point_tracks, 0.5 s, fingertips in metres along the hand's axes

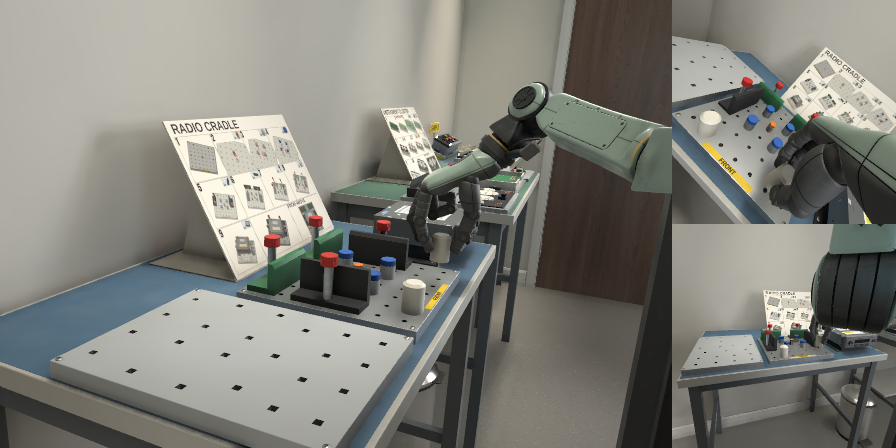R 181 31 930, -7 97 23, -97 -12 21, 24, tips 19 35 148, 31 77 150, 7 78 149, -13 52 67. Base. Camera 1157, 5 -97 -24
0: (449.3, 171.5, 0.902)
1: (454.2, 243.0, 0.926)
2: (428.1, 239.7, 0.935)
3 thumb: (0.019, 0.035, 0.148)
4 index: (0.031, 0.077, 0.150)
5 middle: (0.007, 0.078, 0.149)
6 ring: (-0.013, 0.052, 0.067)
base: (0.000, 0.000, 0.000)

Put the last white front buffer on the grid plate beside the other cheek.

0: (448.8, 180.9, 0.907)
1: (449.8, 251.0, 0.933)
2: (432.5, 248.8, 0.940)
3 thumb: (0.022, 0.053, 0.143)
4 index: (0.029, 0.068, 0.147)
5 middle: (0.007, 0.070, 0.146)
6 ring: (-0.013, 0.051, 0.068)
